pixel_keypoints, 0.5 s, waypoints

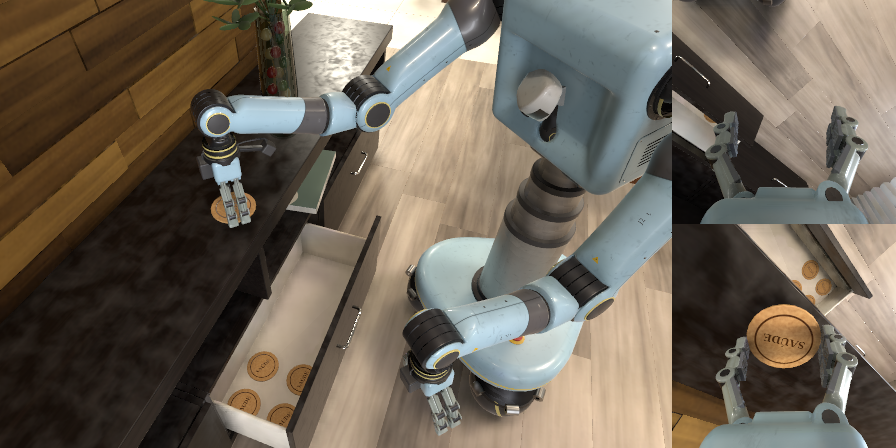R -221 -37 964, -1 69 72, 42 66 -63, 85. L 166 309 819, 12 63 76, 42 66 -62, 104. Camera 1350, 0 -68 -73

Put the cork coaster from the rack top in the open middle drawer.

R447433515439489496455524495 L592713500
